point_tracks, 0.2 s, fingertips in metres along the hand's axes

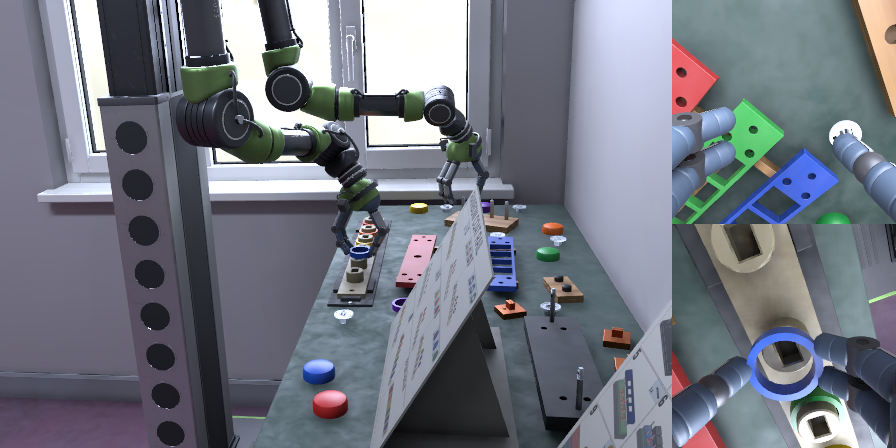R 53 51 1506, 2 95 30, -92 -10 39, 39, tips 0 -29 145, 12 26 146, -12 28 146. L 308 -68 1671, 4 96 29, 90 -16 40, 60, tips 0 39 146, 12 -38 146, -12 -38 146. Base. Camera 557, -5 -95 -29
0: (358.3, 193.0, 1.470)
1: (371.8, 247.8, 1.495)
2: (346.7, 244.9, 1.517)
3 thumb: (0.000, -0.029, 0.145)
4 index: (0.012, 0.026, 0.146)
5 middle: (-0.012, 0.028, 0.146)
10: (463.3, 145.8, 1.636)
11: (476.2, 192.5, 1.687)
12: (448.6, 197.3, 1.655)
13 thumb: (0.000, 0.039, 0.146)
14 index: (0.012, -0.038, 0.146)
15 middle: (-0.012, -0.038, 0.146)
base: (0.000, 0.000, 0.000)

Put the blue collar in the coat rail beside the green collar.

0: (358.3, 193.9, 1.470)
1: (368.5, 248.3, 1.498)
2: (349.5, 246.0, 1.515)
3 thumb: (0.000, -0.016, 0.141)
4 index: (0.012, 0.016, 0.143)
5 middle: (-0.012, 0.015, 0.143)
10: (463.3, 146.0, 1.636)
11: (476.5, 192.6, 1.687)
12: (448.9, 197.5, 1.656)
13 thumb: (0.000, 0.040, 0.146)
